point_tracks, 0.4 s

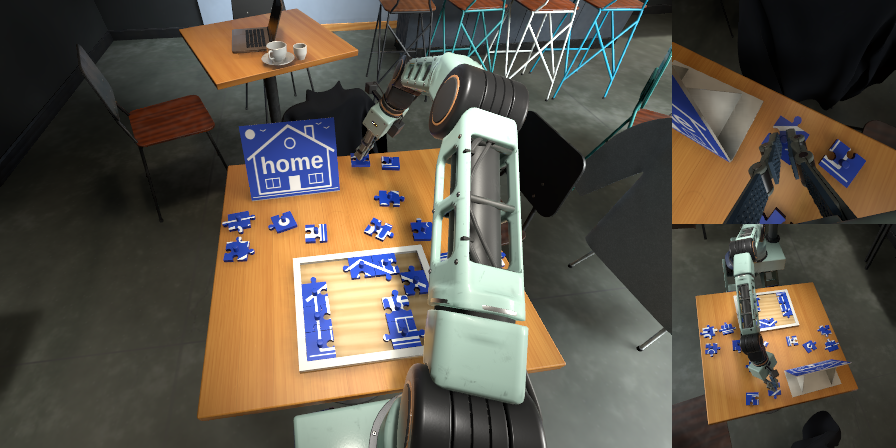R 77 -211 963, -31 40 86, 64 -58 50, 11. Base. Camera 663, 0 -65 -76
0: (379.2, 123.2, 0.860)
1: (358.4, 152.9, 0.955)
2: (364.8, 147.9, 0.971)
base: (0.000, 0.000, 0.000)

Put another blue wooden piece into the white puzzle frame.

0: (373.5, 138.2, 0.793)
1: (359.5, 163.4, 0.904)
2: (366.3, 161.9, 0.908)
